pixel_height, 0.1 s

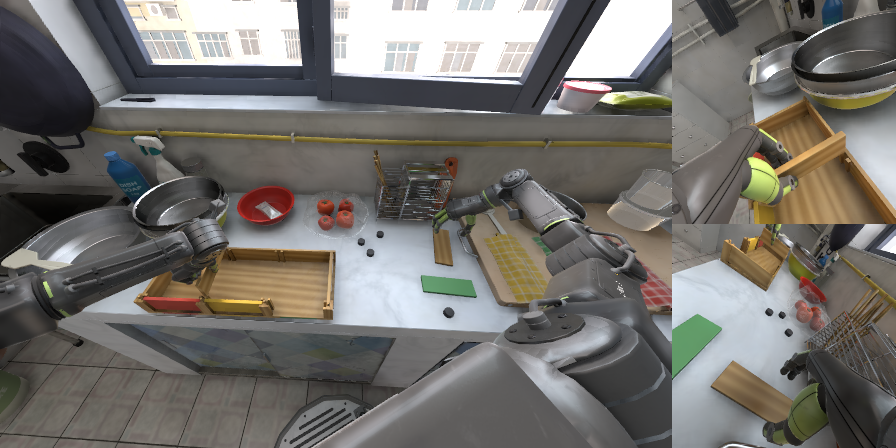R 379 545 509, -1 100 0, -97 -1 24, 69, tips 15 4 124, 23 89 125, 6 89 125, -10 40 66, -22 39 60. L -347 517 339, 4 98 21, 100 -4 0, 3, tips 18 -32 125, 26 -51 125, 6 -50 123, -10 -43 55, -22 -42 51. Base. Head -25 45. Camera 613, 0 71 71, 100 0 0

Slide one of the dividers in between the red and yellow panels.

R449230068i500500500m500500500r500500500l500500499 L207269095499504500497t502471489i496509496m499511494r500500500l501500500 B500500500
